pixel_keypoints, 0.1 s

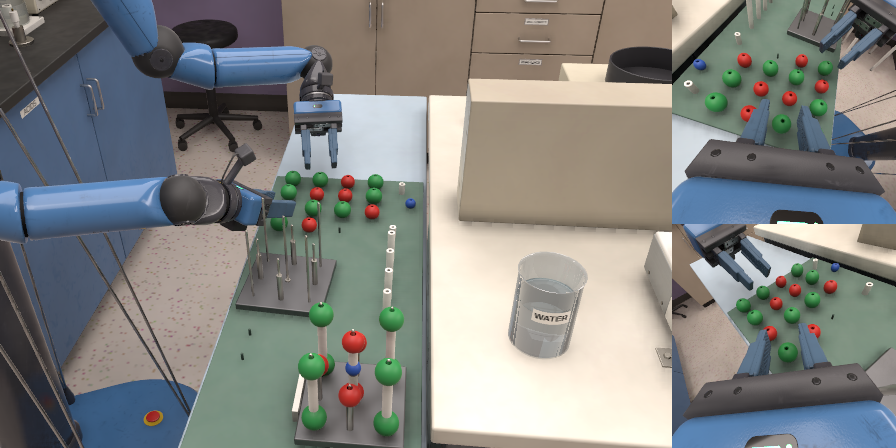R -103 -36 1198, 58 0 81, 76 36 -54, 41. L -30 -124 1323, 7 93 -35, -100 5 -5, 40. Base. Camera 714, -2 -82 -57

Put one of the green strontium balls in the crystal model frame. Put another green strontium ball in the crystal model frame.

R395466499429460500453476500 L480325500 B500500500
